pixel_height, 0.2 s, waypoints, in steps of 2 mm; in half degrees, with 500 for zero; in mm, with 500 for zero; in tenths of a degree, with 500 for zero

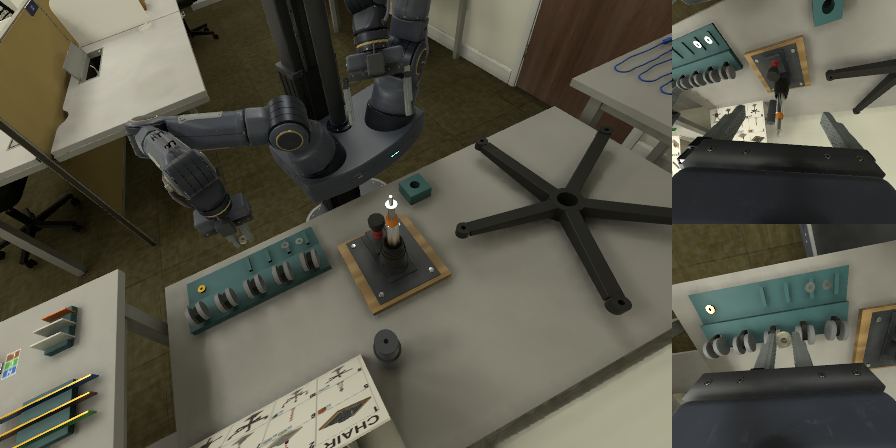R -331 568 395, 0 100 0, 94 0 33, 22. L 21 412 575, 2 85 -52, 100 0 3, 110. Base. Camera 1426, -15 80 58, 98 18 0

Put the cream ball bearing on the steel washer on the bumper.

R251232443500507500498 L379113507500500500499 B500500500
